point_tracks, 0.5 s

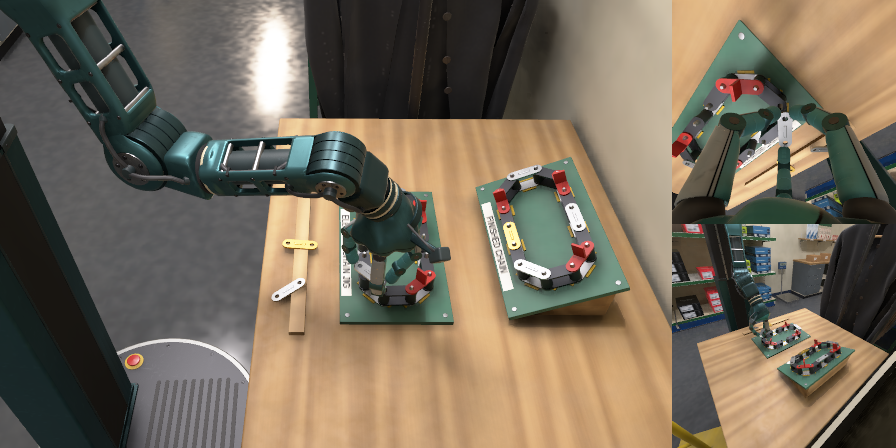R 69 80 886, 0 71 71, -97 18 -18, 43, tips 0 -14 153, 14 8 154, -51 29 152. Base. Camera 752, 1 -71 -70
0: (385.8, 219.1, 0.802)
1: (400.9, 272.1, 0.892)
2: (361.0, 280.5, 0.881)
3: (0.000, -0.014, 0.153)
4: (0.014, 0.008, 0.154)
5: (-0.051, 0.029, 0.152)
base: (0.000, 0.000, 0.000)

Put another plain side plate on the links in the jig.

0: (390.7, 221.8, 0.808)
1: (400.5, 275.8, 0.897)
2: (369.8, 281.1, 0.889)
3: (0.000, -0.012, 0.152)
4: (0.011, 0.006, 0.152)
5: (-0.048, 0.028, 0.152)
